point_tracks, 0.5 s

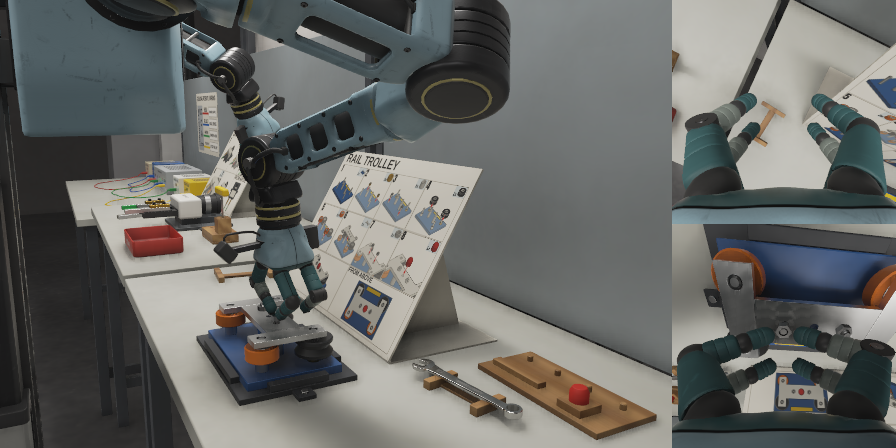R -64 130 826, 8 97 23, -51 -16 85, 16, tips 19 -16 109, 19 16 109, -19 16 109, -19 -16 109. L -126 -109 1230, 30 80 52, 77 12 -63, 56, tips 19 36 131, 19 -36 131, -19 -36 131, -19 36 131. Base. Camera 353, 0 -98 -19
0: (279.7, 233.3, 0.798)
1: (294.5, 321.3, 0.811)
2: (283.0, 313.7, 0.841)
3: (0.019, -0.016, 0.109)
4: (0.019, 0.016, 0.109)
5: (-0.019, 0.016, 0.109)
6: (-0.019, -0.016, 0.109)
10: (251.7, 117.6, 1.167)
11: (287.1, 170.8, 1.206)
12: (260.9, 168.4, 1.254)
13: (0.019, 0.036, 0.131)
14: (0.019, -0.036, 0.131)
15: (-0.019, -0.036, 0.131)
16: (-0.019, 0.036, 0.131)
base: (0.000, 0.000, 0.000)

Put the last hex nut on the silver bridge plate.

0: (279.7, 233.1, 0.798)
1: (293.0, 319.9, 0.816)
2: (283.8, 314.5, 0.837)
3: (0.019, -0.011, 0.109)
4: (0.019, 0.011, 0.108)
5: (-0.019, 0.011, 0.109)
6: (-0.019, -0.011, 0.109)
10: (251.7, 117.5, 1.167)
11: (287.0, 170.8, 1.206)
12: (260.8, 168.4, 1.253)
